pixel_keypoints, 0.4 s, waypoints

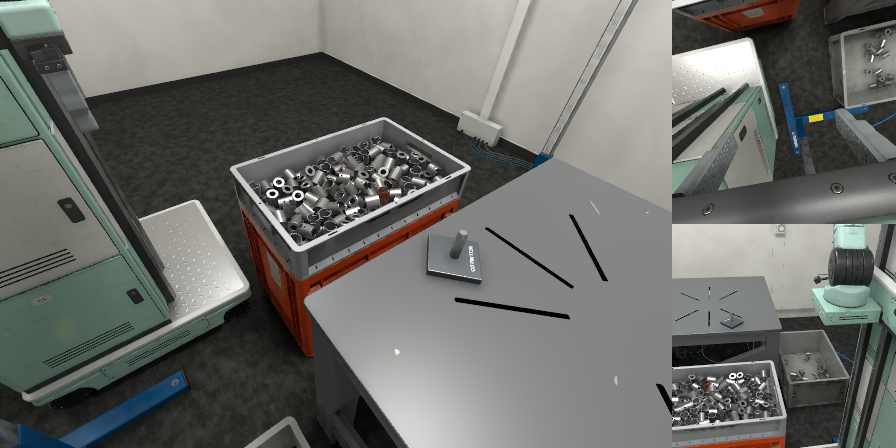R -346 -160 434, -1 72 70, 59 57 -58, 104. Camera 1078, 2 -72 -69

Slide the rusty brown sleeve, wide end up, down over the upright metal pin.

R298173625319296587353334637
